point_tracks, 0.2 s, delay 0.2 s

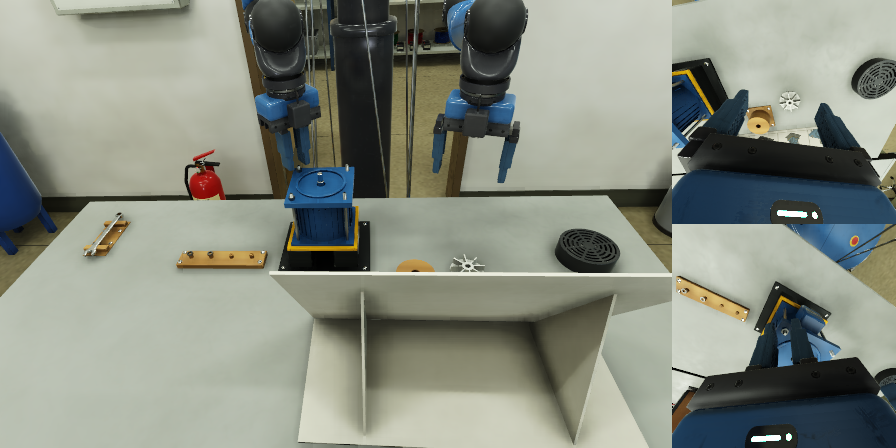R -73 -118 714, 6 78 63, 82 -40 42, 22. L 223 -94 661, 6 78 63, 92 20 -33, 94. Camera 525, -6 -78 -63
0: (285.5, 92.7, 0.639)
1: (284.6, 161.8, 0.705)
2: (304.5, 154.2, 0.723)
10: (480.4, 97.1, 0.586)
11: (504.4, 172.2, 0.642)
12: (434.0, 162.1, 0.680)

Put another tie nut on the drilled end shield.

0: (287.3, 87.8, 0.622)
1: (285.6, 158.5, 0.690)
2: (307.3, 151.9, 0.704)
10: (480.5, 97.1, 0.586)
11: (504.5, 172.3, 0.642)
12: (434.0, 162.1, 0.680)
